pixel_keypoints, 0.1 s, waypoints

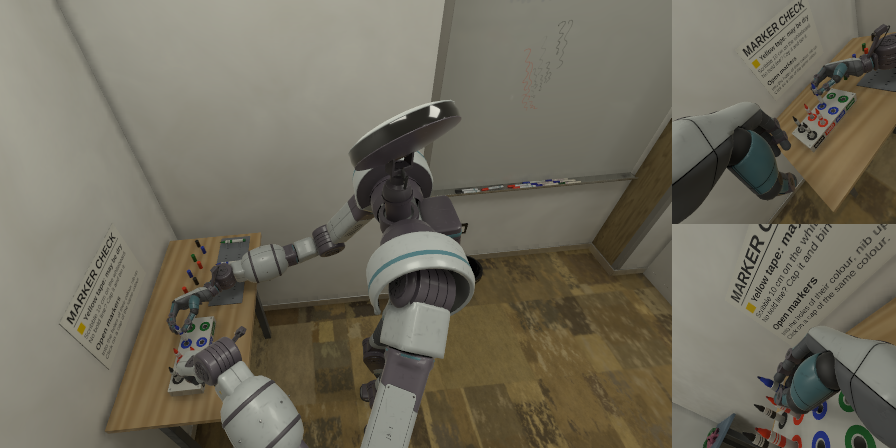R -554 367 1286, 5 73 -68, -100 8 2, 9, tips 20 41 154, 34 70 155, 9 71 155. L -367 442 1030, 5 72 69, 96 16 -24, 40, tips 21 -28 153, 34 -88 154, 9 -88 154. Base. Camera 2056, -5 -72 -69

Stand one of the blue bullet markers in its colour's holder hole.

R354612505347654502342654502t501513496i499493498m499494498 L359700500381735499361725501t500500500i500501500m500501500 B499500500
